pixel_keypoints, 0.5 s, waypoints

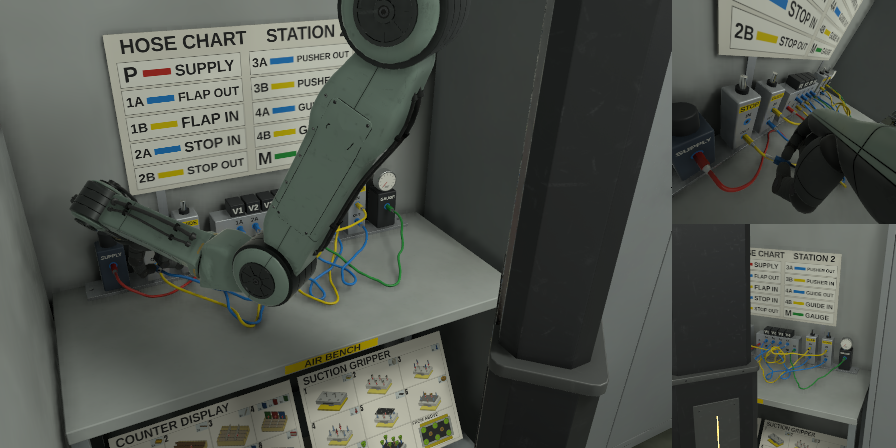R -366 97 1197, -17 78 60, 68 -34 64, 0, tips 23 44 129, 24 68 131, 8 53 77, -13 51 69. Base. Camera 733, 0 -89 -46

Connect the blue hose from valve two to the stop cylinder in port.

R320493536319557542329553537t503526483i506476483m500500500r500500499 B500500500
